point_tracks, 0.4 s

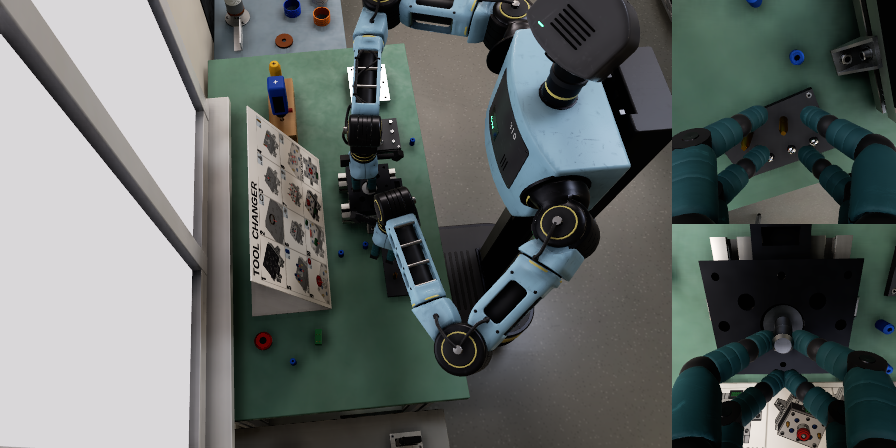R 65 -104 1321, 2 41 91, 9 91 -41, 10, tips 19 -13 130, 19 12 130, -19 5 131, -19 -5 131. L 121 54 1275, 2 41 91, 33 -86 38, 24, tips 19 20 131, 19 -20 131, -19 -20 131, -19 20 131. Base. Camera 2106, -2 -41 -91
0: (362.4, 155.3, 1.212)
1: (360.7, 175.7, 1.327)
2: (362.0, 186.2, 1.315)
3: (0.019, -0.013, 0.130)
4: (0.019, 0.012, 0.130)
5: (-0.019, 0.005, 0.131)
6: (-0.019, -0.005, 0.131)
10: (389.5, 225.1, 1.165)
11: (388.7, 237.5, 1.283)
12: (383.3, 253.6, 1.267)
13: (0.019, 0.020, 0.131)
14: (0.019, -0.020, 0.131)
15: (-0.019, -0.020, 0.131)
16: (-0.019, 0.020, 0.131)
base: (0.000, 0.000, 0.000)

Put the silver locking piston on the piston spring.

0: (362.6, 155.4, 1.211)
1: (360.6, 174.0, 1.329)
2: (362.3, 188.2, 1.313)
3: (0.019, -0.021, 0.130)
4: (0.019, 0.019, 0.131)
5: (-0.019, 0.014, 0.131)
6: (-0.019, -0.014, 0.131)
10: (389.6, 225.2, 1.165)
11: (388.8, 237.4, 1.283)
12: (383.3, 253.7, 1.266)
16: (-0.019, 0.020, 0.132)
